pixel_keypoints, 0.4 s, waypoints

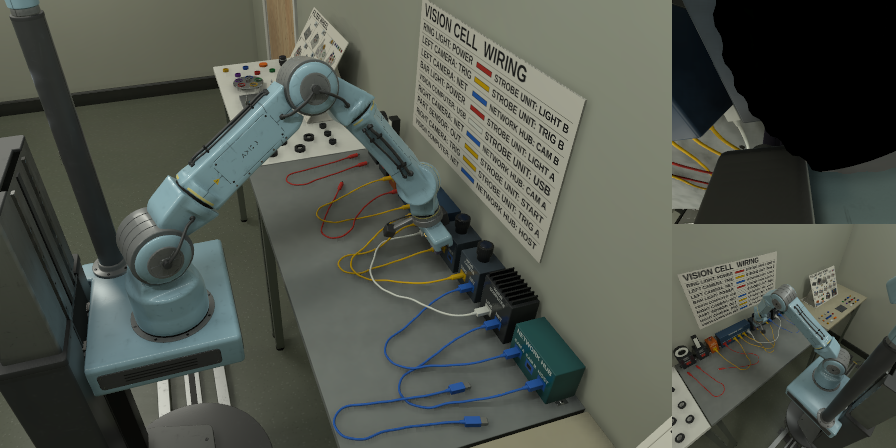R 233 49 1289, 29 71 65, 29 58 -76, 10. Base. Camera 863, -1 -80 -61

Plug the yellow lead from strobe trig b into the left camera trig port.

R587475500593521504601537495 B500500500
